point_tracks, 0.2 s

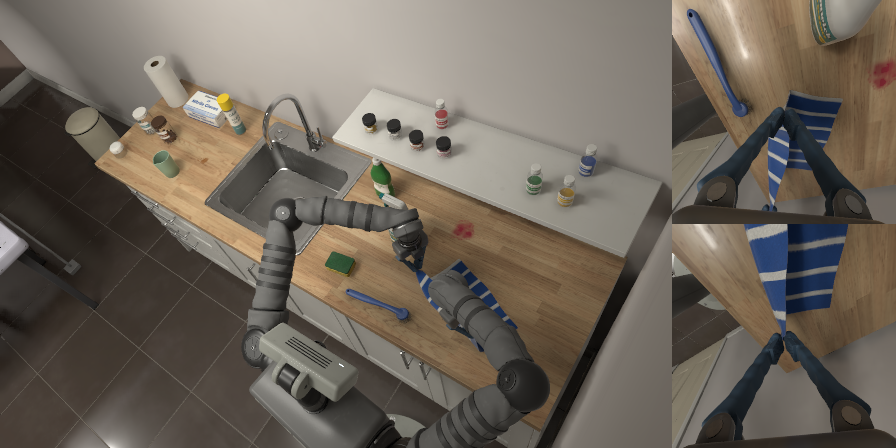R 386 304 1485, 42 56 71, 77 -64 5, 2. L 249 130 1639, 23 53 82, 84 -53 10, 1. Camera 2527, -23 -53 -81
0: (460.4, 311.2, 1.399)
1: (468.0, 332.3, 1.484)
2: (473.9, 327.3, 1.485)
10: (410.1, 245.5, 1.541)
11: (417.2, 262.6, 1.640)
12: (411.7, 266.1, 1.638)

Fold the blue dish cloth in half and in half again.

0: (462.0, 310.7, 1.401)
1: (469.4, 331.8, 1.486)
2: (474.9, 327.3, 1.487)
10: (411.4, 245.2, 1.543)
11: (418.9, 261.9, 1.642)
12: (412.4, 266.2, 1.640)
